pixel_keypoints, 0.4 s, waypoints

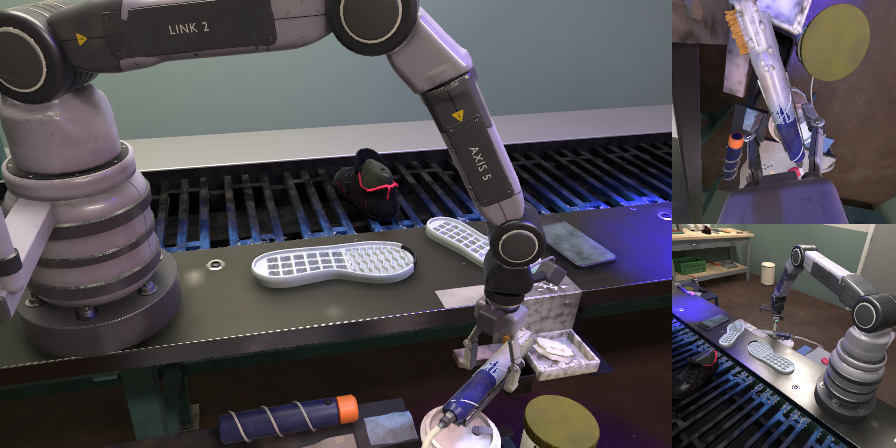R 197 184 713, 0 88 48, 73 33 -59, 46. Camera 495, 1 -88 -48

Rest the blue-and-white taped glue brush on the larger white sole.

R665601501643707485661723518
